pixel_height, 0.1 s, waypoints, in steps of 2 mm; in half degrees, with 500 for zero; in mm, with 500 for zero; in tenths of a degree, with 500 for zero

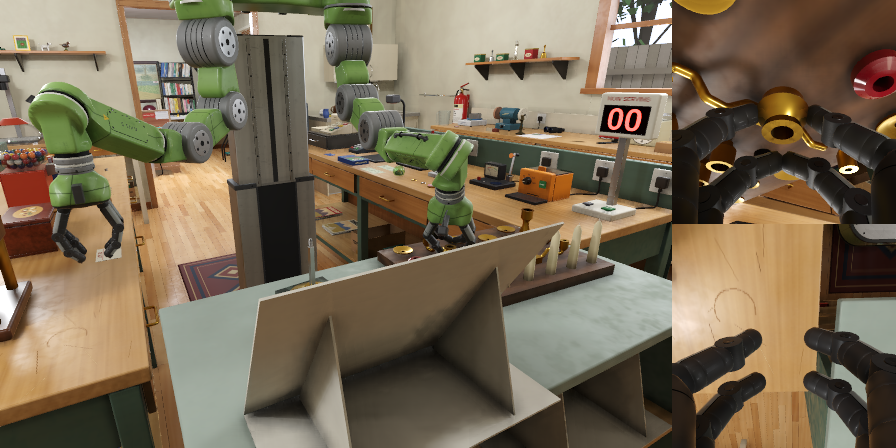R -461 291 712, 0 100 0, 89 0 45, 29, tips 18 -23 147, 18 22 147, -18 22 147, -18 -22 147. L 260 370 885, 18 91 38, -90 0 43, 29, tips 18 21 146, 18 -24 147, -18 -7 141, -18 5 141. Base. Camera 1321, -1 33 94, 100 2 0

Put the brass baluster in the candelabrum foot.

R094249515500500500501t500500499i500500500m500500500r500500500 L449237485500501500486t500483493i500526490m500507496r500493496 B500500500
